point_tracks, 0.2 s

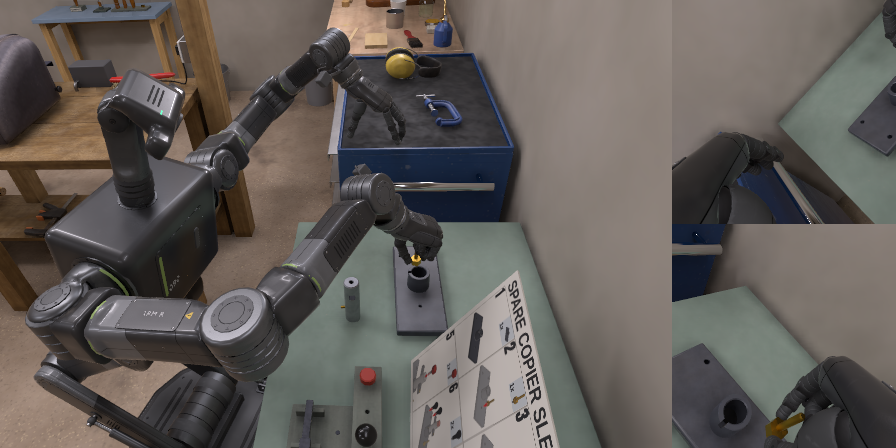R 159 66 937, 4 74 67, 97 -19 15, 7, tips 16 32 124, 16 63 125, 7 45 63, -10 43 55, -22 42 50. L 91 -210 1120, 5 77 64, -95 -16 27, 96, tips 15 12 123, 21 -106 124, 4 -106 125, -13 -107 122, -28 -104 102. Base. Camera 1617, -6 -77 -64
0: (419.2, 210.6, 0.857)
1: (408.3, 257.7, 0.935)
2: (421.0, 254.9, 0.939)
3: (0.016, 0.032, 0.124)
4: (0.016, 0.063, 0.125)
5: (0.007, 0.045, 0.063)
6: (-0.010, 0.043, 0.055)
7: (-0.022, 0.042, 0.050)
10: (373.1, 87.2, 1.044)
11: (349.9, 132.6, 1.136)
12: (397.2, 137.8, 1.104)
13: (0.015, 0.012, 0.123)
14: (0.021, -0.106, 0.124)
15: (0.004, -0.106, 0.125)
16: (-0.013, -0.107, 0.122)
17: (-0.028, -0.104, 0.102)
base: (0.000, 0.000, 0.000)

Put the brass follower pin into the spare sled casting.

0: (422.5, 235.1, 0.873)
1: (413.2, 278.9, 0.952)
2: (422.6, 277.0, 0.954)
3: (0.016, 0.043, 0.120)
4: (0.017, 0.053, 0.122)
5: (0.007, 0.045, 0.064)
6: (-0.011, 0.044, 0.055)
10: (373.4, 87.3, 1.044)
11: (350.1, 132.7, 1.136)
12: (397.4, 138.0, 1.104)
